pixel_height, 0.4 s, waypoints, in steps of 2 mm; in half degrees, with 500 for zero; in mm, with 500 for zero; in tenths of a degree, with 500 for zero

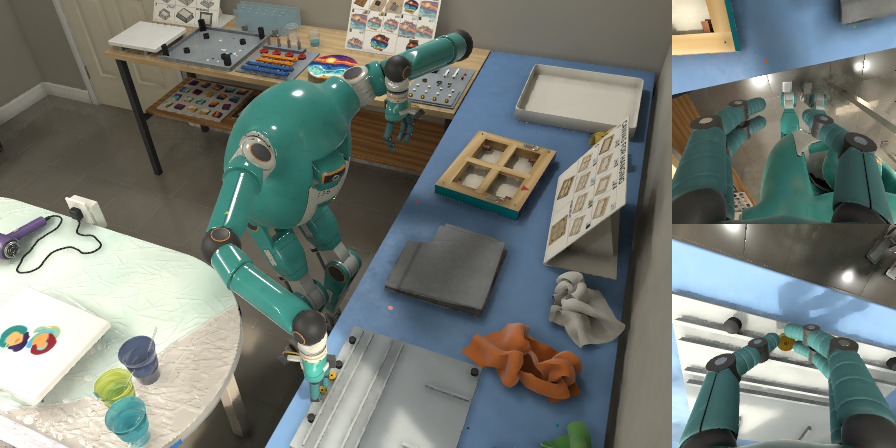R -117 1190 748, 0 100 0, 12 0 99, 9, tips 0 -13 144, 12 8 144, -12 17 147. L 118 975 1433, 1 100 0, -63 1 -77, 40, tips 0 29 146, 12 -28 147, -12 -28 147. Base. Camera 2027, -4 67 74, 100 7 0

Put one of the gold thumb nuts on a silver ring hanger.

R328364444500517500491t500502500i500503501m500493498 L397141526500499501501t500500500i500500500m500500500 B500500500
